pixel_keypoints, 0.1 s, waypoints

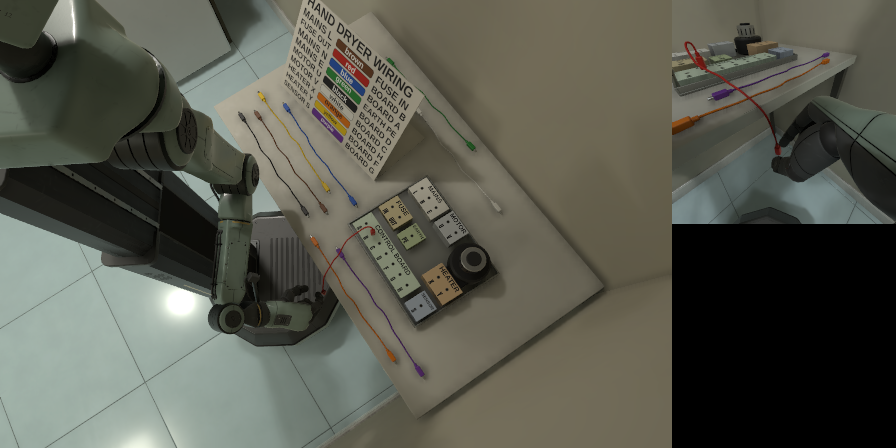R -70 191 1238, 32 -29 90, 89 43 -18, 9, tips 20 36 148, 21 76 150, 8 52 89, -14 48 80. Base. Camera 2045, -8 -28 -96

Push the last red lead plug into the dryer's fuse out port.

R463639507475603505487612503t500499500i500500500m500500500r500500499 B500500500
